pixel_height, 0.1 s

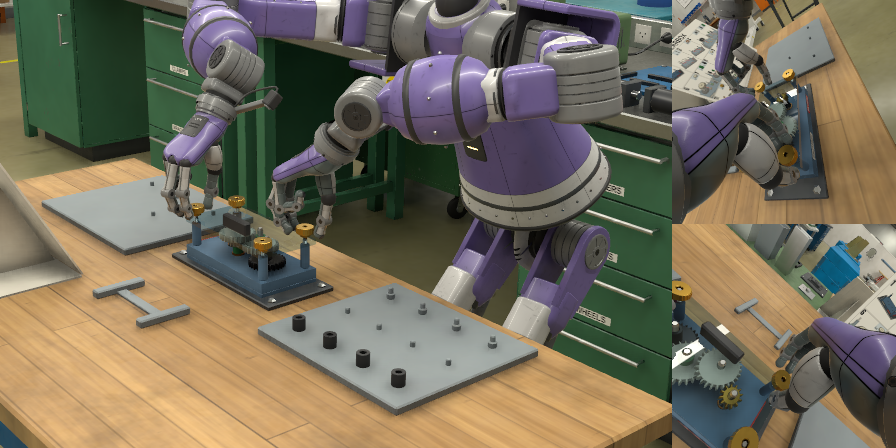R -209 567 1624, -1 100 1, -64 0 -77, 33, tips 14 23 124, 24 71 126, 6 71 126, -11 42 61. L -40 567 1536, 0 100 -1, 86 -1 -51, 33, tips 15 -23 124, 24 -70 125, 6 -71 125, -10 -40 62. Base. Camera 662, 0 34 94, 100 -1 0

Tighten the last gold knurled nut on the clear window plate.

R195205095499463499499t500500500i500500500m500500500r501499504 L305225095500462501499t500500500i500500500m500500499r500500503 B500500500
